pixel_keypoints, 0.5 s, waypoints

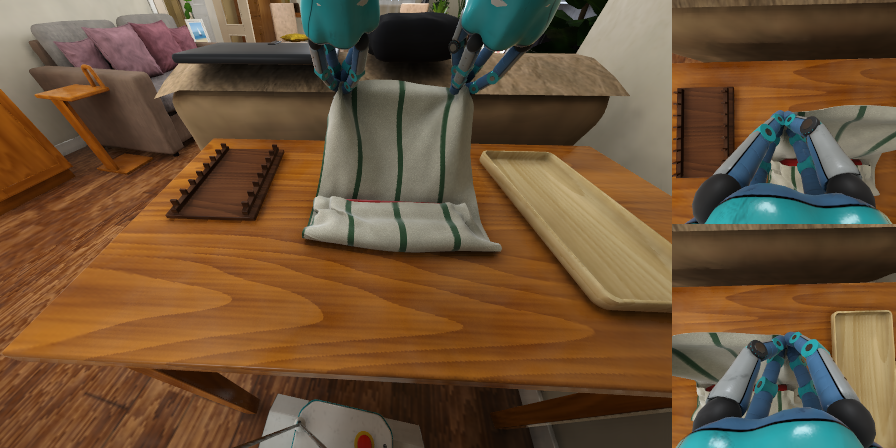R 178 -202 314, 4 18 98, 66 73 -17, 2, tips 0 -5 124, 10 0 127, 0 10 126, -6 0 128. L 7 -208 320, 3 19 98, 75 -66 10, 0, tips 0 5 125, 5 0 127, 0 -7 125, -10 0 127. Base. Head 10 45. Camera 241, 0 -71 -71

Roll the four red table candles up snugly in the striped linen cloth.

R694129500620278499629290501t500507497i487500493m500486493r513500494 L502130500t500486492i480500489m500519488r523500487
